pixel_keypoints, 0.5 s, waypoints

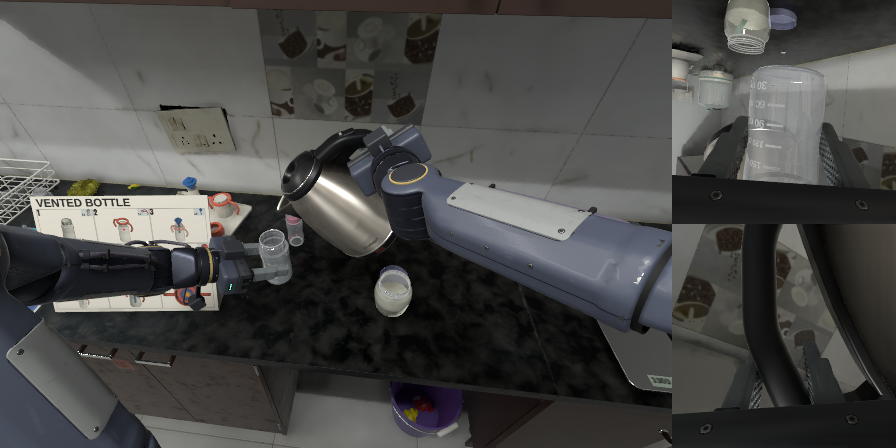R 68 -146 556, -10 -54 84, -84 50 22, 31. L -121 72 651, 82 -2 57, -47 -60 64, 56. Base. Head 7 43. Camera 738, 0 -73 -68

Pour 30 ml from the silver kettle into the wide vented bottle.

R554413497542368504532381494 L379560500434535495445568505 B500500500
